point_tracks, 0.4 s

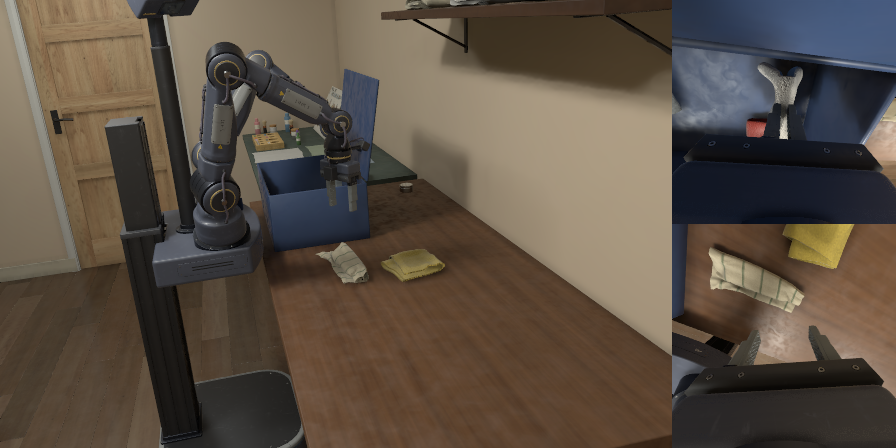R 18 -54 1616, 8 94 34, 67 20 -71, 70. L 10 -102 1996, 10 96 26, 22 24 -95, 9. Base. Camera 711, -8 -94 -33
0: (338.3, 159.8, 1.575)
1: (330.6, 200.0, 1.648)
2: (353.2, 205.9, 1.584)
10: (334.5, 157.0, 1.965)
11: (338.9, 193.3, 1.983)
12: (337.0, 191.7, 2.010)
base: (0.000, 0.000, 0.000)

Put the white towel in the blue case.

0: (338.4, 159.7, 1.576)
1: (330.7, 199.9, 1.648)
2: (353.2, 205.9, 1.584)
10: (331.1, 160.7, 2.028)
11: (336.4, 195.8, 2.030)
12: (334.9, 195.4, 2.056)
